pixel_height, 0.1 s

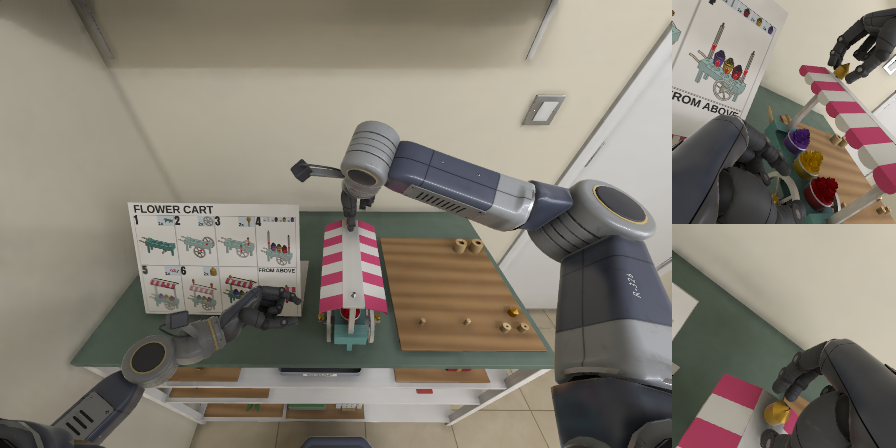R 33 349 414, 0 100 0, 1 0 100, 34, tips 15 22 124, 23 71 126, 6 71 125, -10 41 64, -22 39 59. L -89 457 246, 97 26 -2, -2 0 -100, 14, tips 15 -26 124, 15 -68 126, 7 -44 74, -10 -40 66, -22 -40 59. Base. Head 0 41. Camera 606, 0 66 75, 100 0 0

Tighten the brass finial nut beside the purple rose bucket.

R350218257500469500499t500500500i500500500m500500500r500500501l501500501 L292309149500500500501t500500500i500500500m499500500r500500500l500500500 B500500500
